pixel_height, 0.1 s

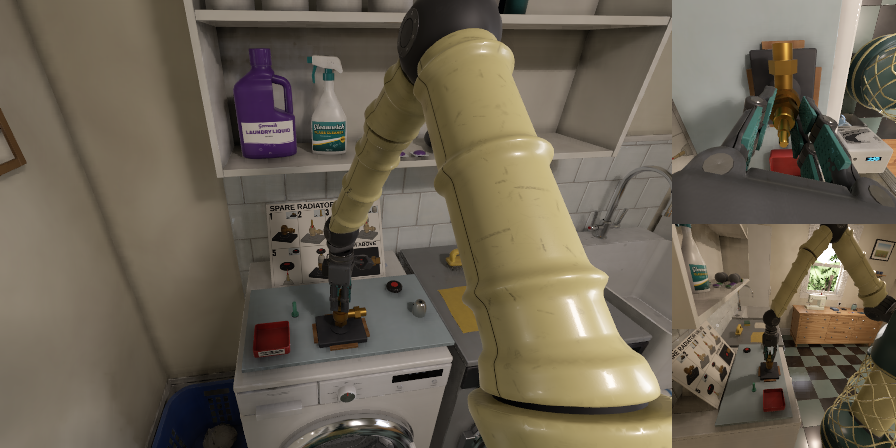R 13 624 681, 0 100 0, -17 0 -99, 30. Camera 760, 0 48 87, 100 0 0

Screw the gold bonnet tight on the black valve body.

R340299137501500500516
